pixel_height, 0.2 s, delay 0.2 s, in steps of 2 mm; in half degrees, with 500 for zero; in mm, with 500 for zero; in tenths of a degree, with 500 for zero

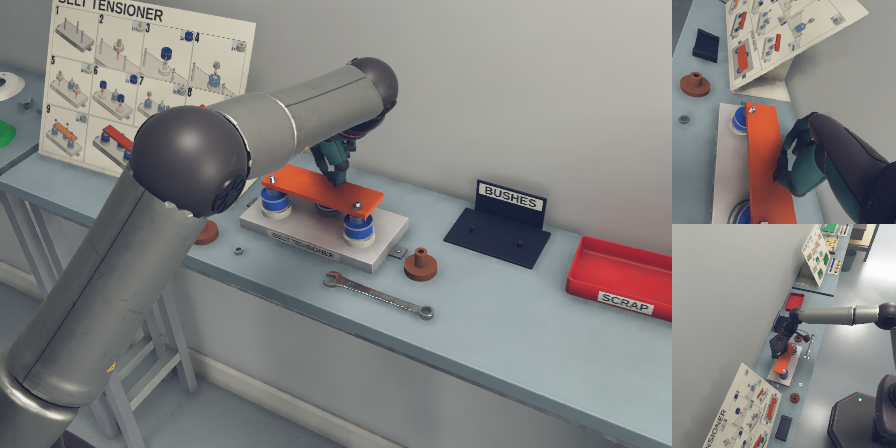R -48 680 926, 0 100 0, -42 0 91, 2, tips 18 34 107, 18 59 108, 6 44 74, -10 40 66, -21 39 59. Base. Camera 1641, -4 64 77, 100 6 0

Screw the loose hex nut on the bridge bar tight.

R329178479500570500498t501502498i501496499m500500497r500500497l500500498 B500500500
